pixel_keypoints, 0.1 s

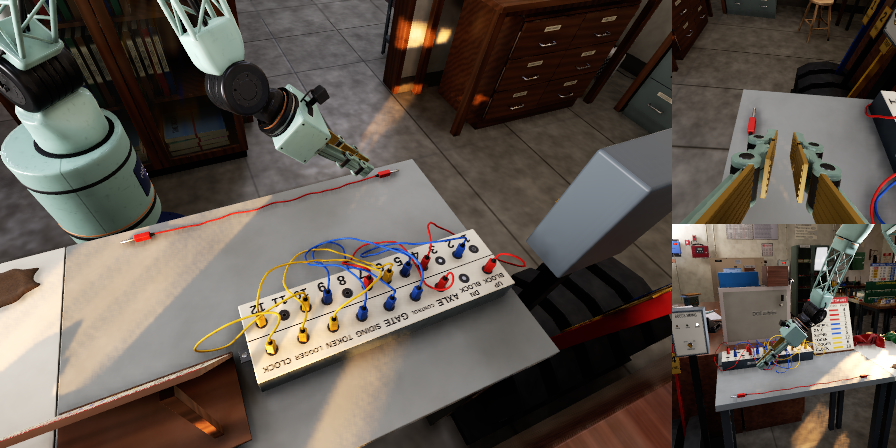R 58 -141 844, 67 27 70, 30 76 -57, 19. Base. Camera 700, 5 -62 -79

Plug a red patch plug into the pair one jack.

R502380558531398553537414555 B500500500
